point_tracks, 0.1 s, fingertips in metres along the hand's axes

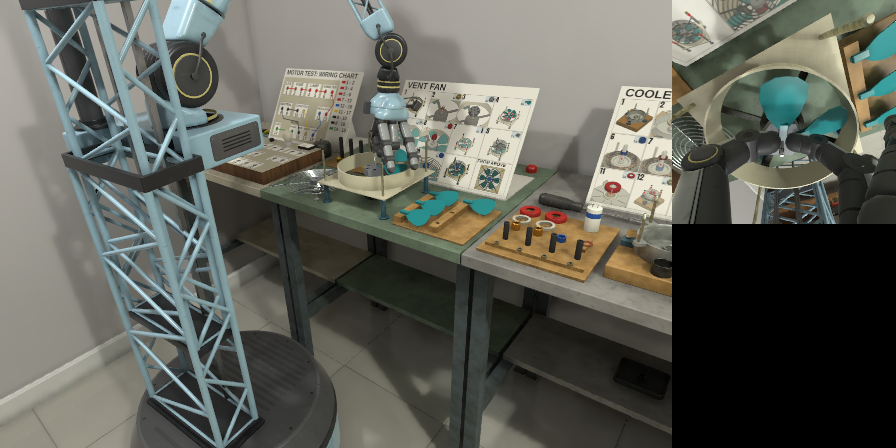R 130 -184 1257, -3 92 40, 33 38 -86, 4, tips 0 -16 158, 30 122 159, 0 12 160, -30 114 166. Camera 1322, -8 -89 -45
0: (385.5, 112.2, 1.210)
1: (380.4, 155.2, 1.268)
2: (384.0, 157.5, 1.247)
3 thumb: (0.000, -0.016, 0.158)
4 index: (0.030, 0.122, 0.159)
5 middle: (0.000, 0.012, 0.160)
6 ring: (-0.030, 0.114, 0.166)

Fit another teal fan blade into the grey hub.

0: (385.4, 114.5, 1.213)
1: (380.8, 157.5, 1.269)
2: (383.8, 159.4, 1.252)
3 thumb: (0.000, -0.012, 0.156)
5 middle: (0.000, 0.006, 0.157)
6 ring: (-0.030, 0.113, 0.167)
